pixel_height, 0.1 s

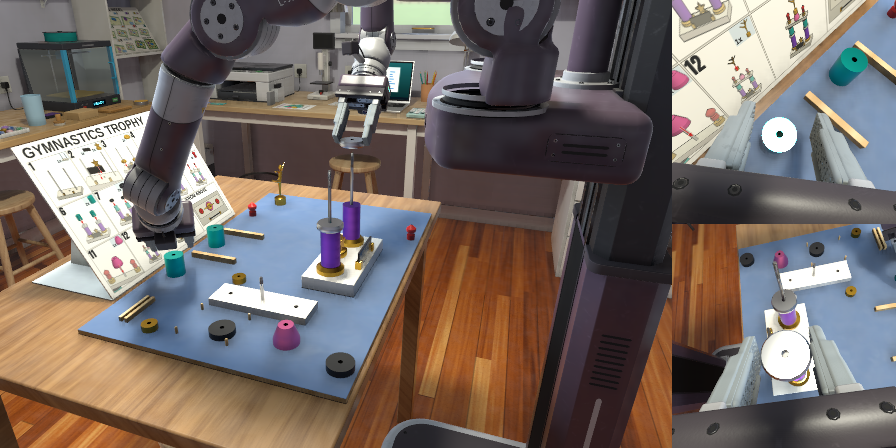R 30 214 900, -24 71 -67, -94 0 34, 47. L -308 393 818, -18 71 68, 97 0 26, 54. Base. Camera 471, 0 40 92, 100 0 0

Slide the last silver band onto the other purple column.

R351137252500500500490 L171240078 B500500500
